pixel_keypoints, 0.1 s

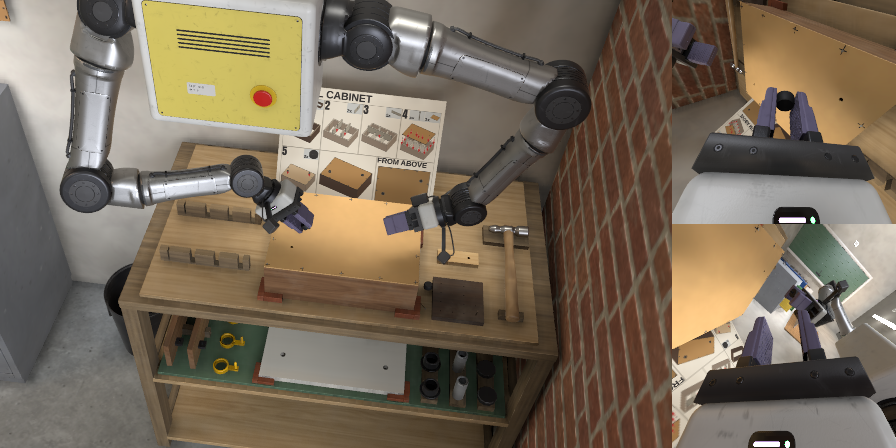R 124 1 1610, -94 25 22, -20 11 -97, 34. L -73 -6 1631, 68 56 47, -72 41 55, 20. Base. Camera 1416, 5 -69 -73

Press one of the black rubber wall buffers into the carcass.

R615481502566500506563509507 L432445499462498502468493509 B500500500
